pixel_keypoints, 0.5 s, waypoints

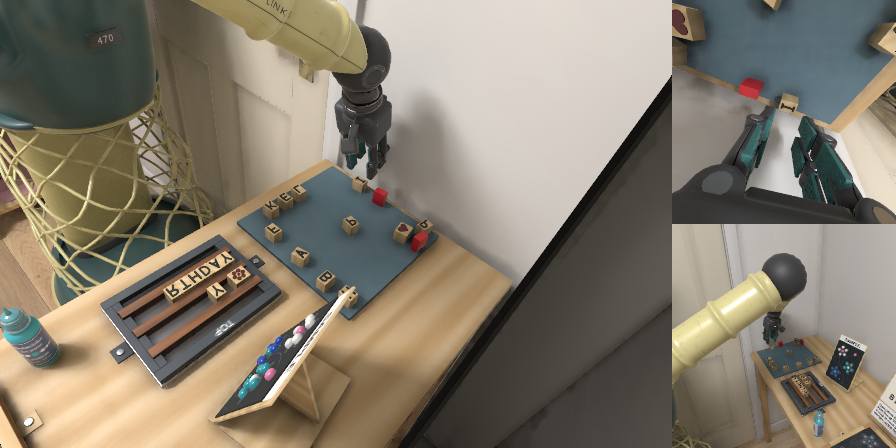R 57 -123 777, 10 47 88, -81 -48 35, 33. Camera 536, 10 -69 -71

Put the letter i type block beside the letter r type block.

R525356525539427521517410521
